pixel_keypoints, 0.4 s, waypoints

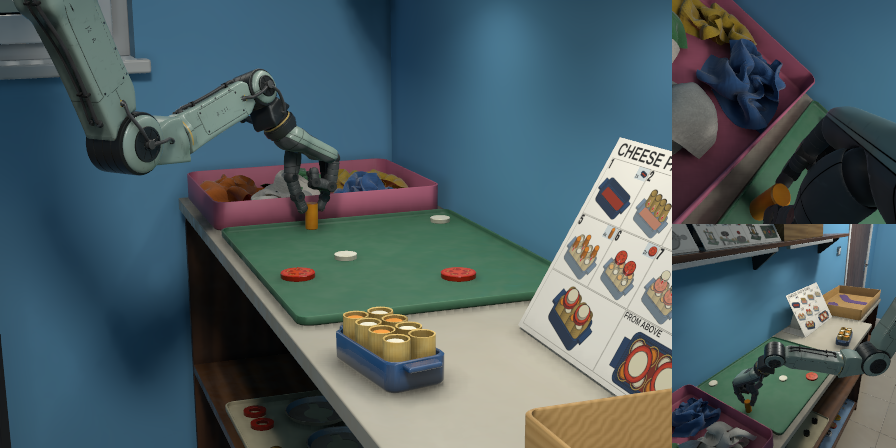R -47 -41 2128, 2 97 22, 90 -12 43, 8, tips 19 37 149, 21 76 150, 8 53 82, -13 49 73. Base. Camera 501, -2 -97 -23

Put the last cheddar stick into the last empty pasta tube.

R473359497471452498479450496t501510497i501489497m500501495r500502495
